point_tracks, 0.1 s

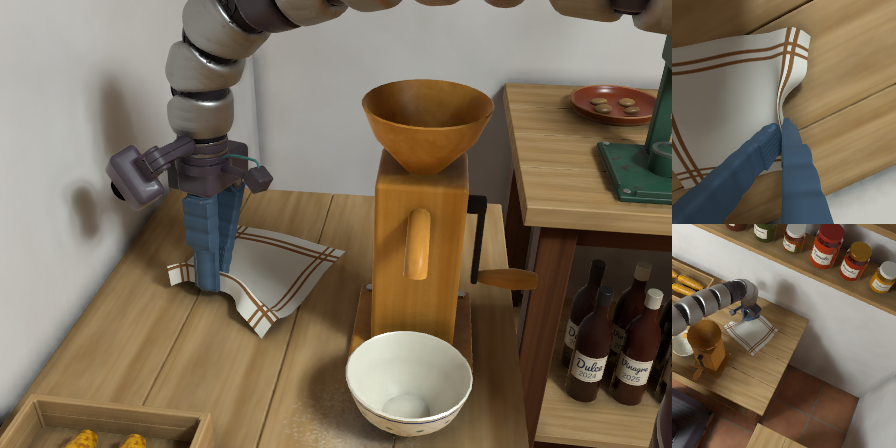R -175 76 954, -4 89 45, -41 40 -82, 2. Camera 1413, -1 -85 -53
0: (204.6, 199.7, 0.900)
1: (213.3, 274.6, 0.963)
2: (204.3, 282.1, 0.945)

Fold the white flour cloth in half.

0: (209.7, 176.5, 0.898)
1: (218.8, 252.9, 0.962)
2: (210.7, 259.5, 0.945)
